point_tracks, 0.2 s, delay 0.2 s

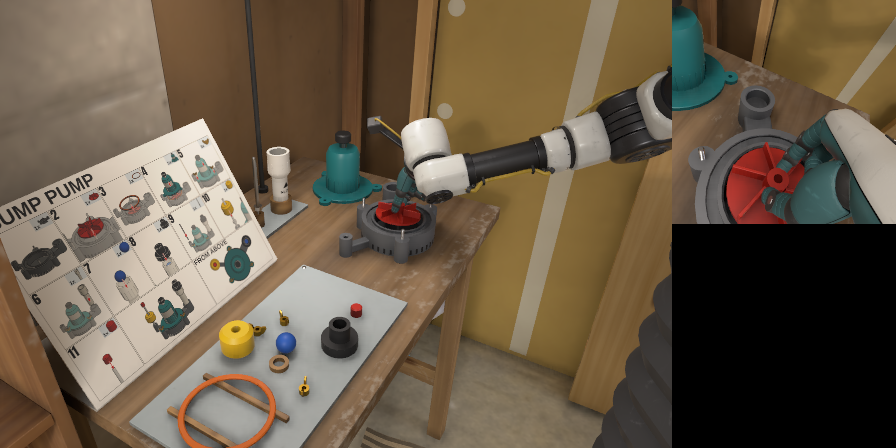R 131 -39 1074, -30 73 61, 52 -41 75, 7, tips 18 32 124, 15 63 125, 7 45 62, -10 43 55, -22 42 50. Base. Camera 1410, 0 -85 -52
0: (423.8, 155.5, 1.000)
1: (397.1, 206.3, 1.064)
2: (402.8, 201.2, 1.084)
3: (0.018, 0.032, 0.124)
4: (0.015, 0.063, 0.125)
5: (0.007, 0.045, 0.062)
6: (-0.010, 0.043, 0.055)
7: (-0.022, 0.042, 0.050)
base: (0.000, 0.000, 0.000)

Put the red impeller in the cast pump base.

0: (422.6, 167.0, 1.018)
1: (397.1, 216.5, 1.081)
2: (401.3, 212.8, 1.096)
3: (0.017, 0.047, 0.119)
4: (0.017, 0.049, 0.120)
7: (-0.022, 0.042, 0.051)
